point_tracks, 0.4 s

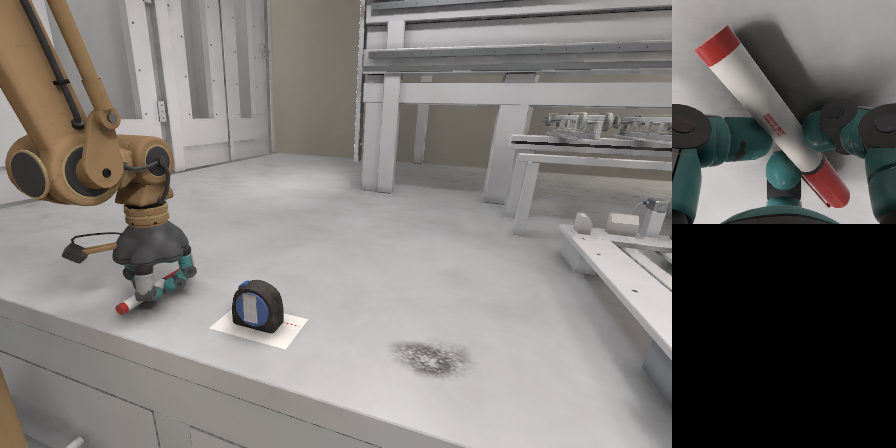R -298 111 565, -3 95 32, -17 -32 93, 19, tips 0 -18 108, 20 12 110, -15 9 108. Camera 307, 3 -95 -32
0: (147.5, 221.0, 0.527)
1: (154.5, 294.5, 0.547)
2: (161.8, 283.0, 0.583)
3: (0.000, -0.018, 0.108)
4: (0.020, 0.012, 0.110)
5: (-0.015, 0.009, 0.108)

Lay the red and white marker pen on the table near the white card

0: (147.9, 225.6, 0.529)
1: (152.6, 302.3, 0.538)
2: (163.7, 284.1, 0.594)
3: (0.000, -0.032, 0.110)
4: (0.028, 0.017, 0.109)
5: (-0.028, 0.016, 0.110)
